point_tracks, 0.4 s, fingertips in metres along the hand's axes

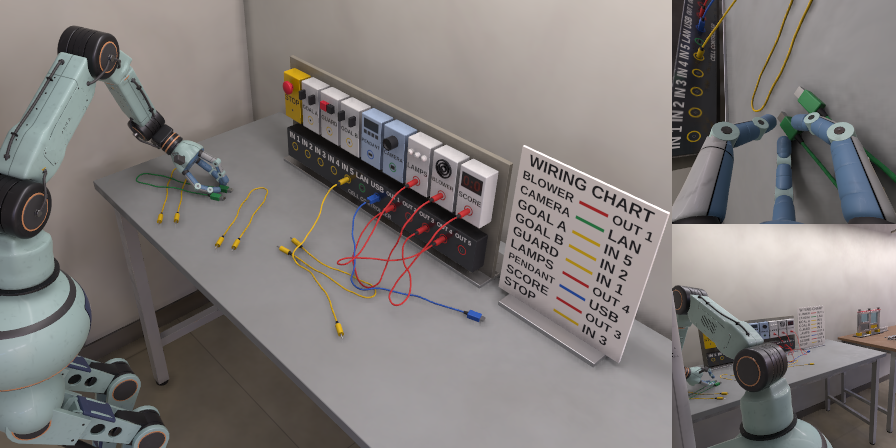R -313 -111 1890, 77 63 13, -55 54 63, 22, tips 0 -19 147, 16 9 146, -17 10 146. Base. Camera 1044, -1 -81 -59
0: (184.4, 153.6, 1.875)
1: (223.0, 177.6, 1.877)
2: (216.1, 186.5, 1.903)
3 thumb: (0.000, -0.019, 0.147)
4 index: (0.016, 0.009, 0.146)
5 middle: (-0.017, 0.010, 0.146)
base: (0.000, 0.000, 0.000)

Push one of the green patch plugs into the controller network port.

0: (185.1, 158.0, 1.883)
1: (223.5, 181.9, 1.885)
2: (216.7, 190.7, 1.912)
3 thumb: (0.000, -0.019, 0.146)
